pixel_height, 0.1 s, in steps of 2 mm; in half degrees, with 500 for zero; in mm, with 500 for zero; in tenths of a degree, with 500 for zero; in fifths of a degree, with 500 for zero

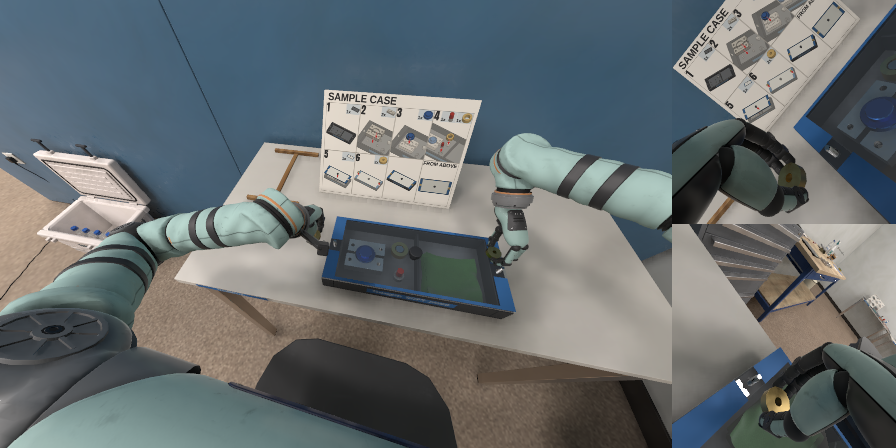R 348 448 248, -1 100 0, 1 0 -100, 23, tips 12 21 104, 18 57 106, 3 57 105. L -59 439 293, 0 100 0, -30 0 -96, 24, tips 12 -22 105, 18 -57 105, 3 -58 105. Base. Head 14 49. Camera 1400, -2 80 59, 100 2 0

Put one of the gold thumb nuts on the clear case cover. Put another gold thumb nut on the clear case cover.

R499253476500482500485t502509498i499493498m500498499 L319233480501488500485t500492499i499504499m500503499 B500500500
